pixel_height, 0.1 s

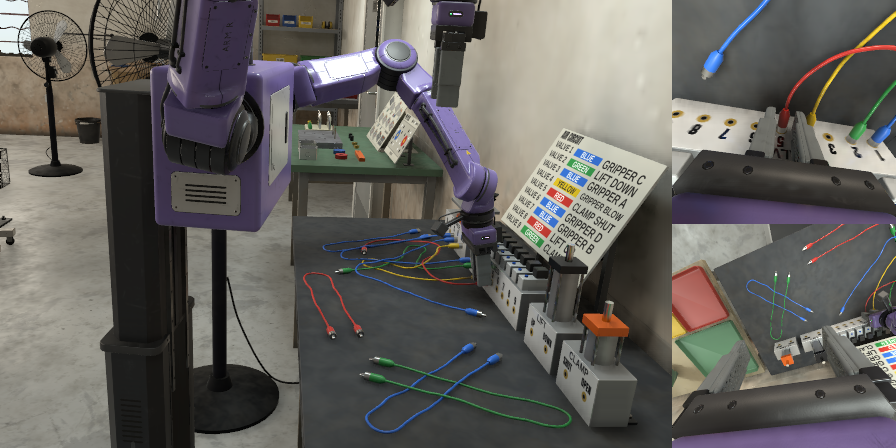R 159 83 906, 0 100 0, 8 0 100, 94. L 339 494 1249, 19 98 2, -8 -1 100, 23. Base. Camera 541, 2 30 95, 100 -5 0

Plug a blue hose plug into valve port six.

R443093459 L478269065500503500500 B500500500
